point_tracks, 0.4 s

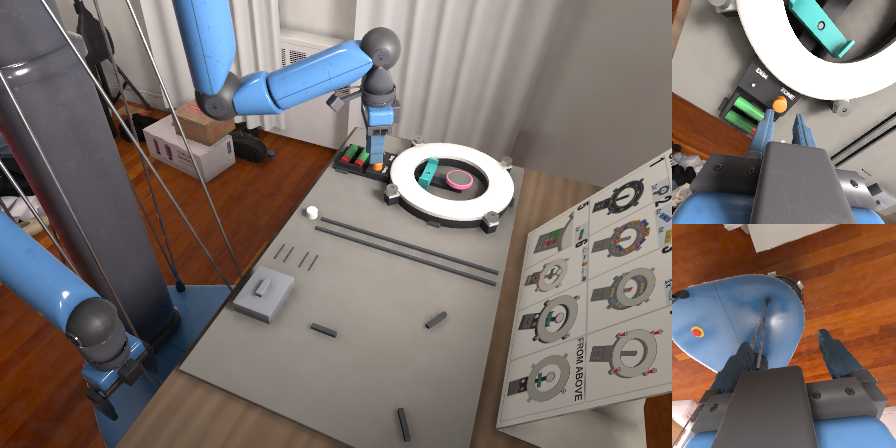R -392 317 872, -3 73 69, -47 60 -65, 94. L 82 -153 976, 1 72 69, 10 68 -72, 29. Base. Camera 1393, 3 -73 -69
0: (110.9, 355.3, 0.789)
1: (152.1, 364.6, 0.909)
2: (106.6, 414.2, 0.835)
10: (376.2, 100.6, 0.894)
11: (375.2, 158.2, 0.958)
12: (371.5, 145.1, 0.994)
base: (0.000, 0.000, 0.000)

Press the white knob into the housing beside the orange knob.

0: (110.8, 355.3, 0.789)
1: (152.0, 364.6, 0.909)
2: (106.5, 414.3, 0.835)
10: (343.9, 113.3, 0.843)
11: (343.7, 173.7, 0.906)
12: (343.7, 159.3, 0.942)
